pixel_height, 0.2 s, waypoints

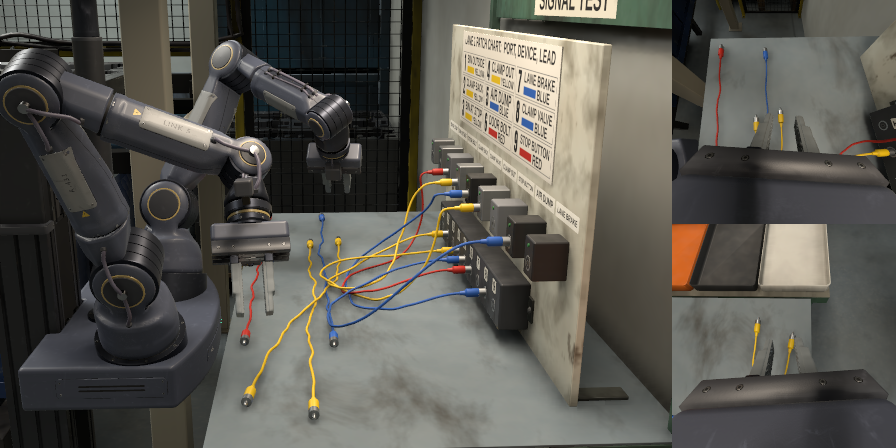R -114 405 987, 11 77 -63, -99 0 -16, 29. L 3 383 1625, 7 77 64, 99 0 -11, 30. Base. Camera 532, 0 28 96, 100 0 0

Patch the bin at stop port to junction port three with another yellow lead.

R250332091500515500500 L337207097500490500500 B500500500
